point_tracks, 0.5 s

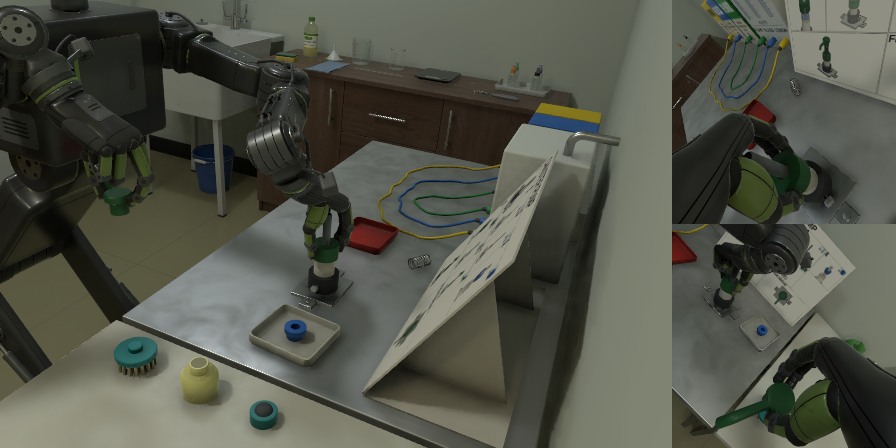R -299 -44 782, -7 88 46, 98 16 -15, 30, tips 15 23 125, 24 67 125, 6 69 125, -10 43 56, -22 42 51. L -17 40 967, -7 89 46, -73 27 -63, 37, tips 14 -20 124, 24 -71 125, 6 -72 125, -10 -43 56, -22 -42 51. Base. Camera 563, 7 -89 -46
0: (108.3, 106.0, 0.727)
1: (101.2, 188.6, 0.786)
2: (134.9, 194.0, 0.778)
3: (0.015, 0.023, 0.125)
4: (0.024, 0.067, 0.125)
5: (0.006, 0.069, 0.125)
6: (-0.010, 0.043, 0.056)
7: (-0.022, 0.042, 0.051)
10: (329.6, 181.5, 0.912)
11: (312.4, 251.2, 0.949)
12: (337.1, 241.5, 0.985)
13: (0.014, -0.020, 0.124)
14: (0.024, -0.071, 0.125)
15: (0.006, -0.072, 0.125)
16: (-0.010, -0.043, 0.056)
17: (-0.022, -0.042, 0.051)
base: (0.000, 0.000, 0.000)

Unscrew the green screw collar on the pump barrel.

0: (108.6, 106.2, 0.727)
1: (106.3, 189.5, 0.785)
2: (130.0, 193.4, 0.779)
3: (0.017, 0.042, 0.120)
4: (0.022, 0.058, 0.123)
5: (0.006, 0.061, 0.122)
10: (330.9, 181.0, 0.912)
11: (319.6, 250.6, 0.951)
12: (332.8, 241.2, 0.983)
13: (0.021, -0.065, 0.105)
14: (0.020, -0.050, 0.119)
15: (0.006, -0.052, 0.117)
16: (-0.010, -0.042, 0.056)
17: (-0.021, -0.042, 0.051)
